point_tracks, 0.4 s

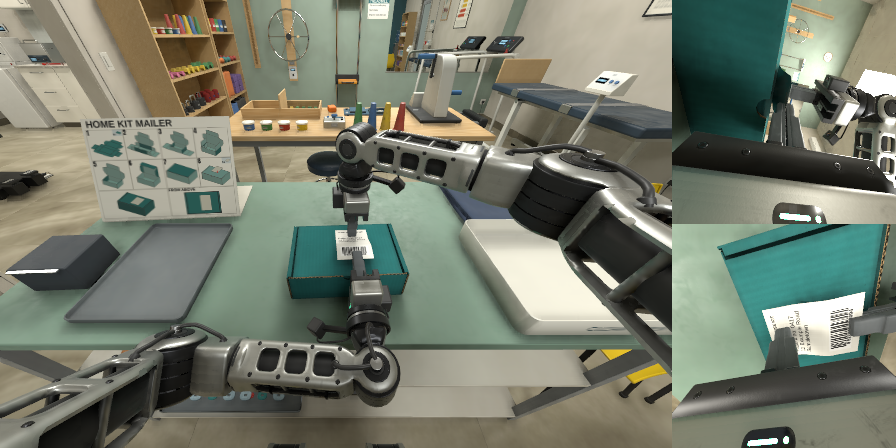R 38 16 534, 0 77 64, 5 64 -77, 0. L 44 71 464, -4 -64 76, 0 -76 -65, 0. Base. Head 0 40. Camera 449, 0 -77 -64
0: (353.5, 185.7, 0.457)
1: (350.5, 227.0, 0.541)
2: (351.3, 232.5, 0.526)
10: (364.7, 312.1, 0.372)
11: (356.5, 253.9, 0.457)
12: (356.0, 260.4, 0.470)
base: (0.000, 0.000, 0.000)
head: (0.000, 0.698)

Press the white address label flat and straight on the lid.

0: (353.8, 189.8, 0.462)
1: (350.6, 229.9, 0.547)
2: (351.5, 235.6, 0.532)
10: (364.6, 312.2, 0.372)
11: (356.7, 252.0, 0.453)
12: (355.7, 262.2, 0.474)
head: (-0.001, 0.699)
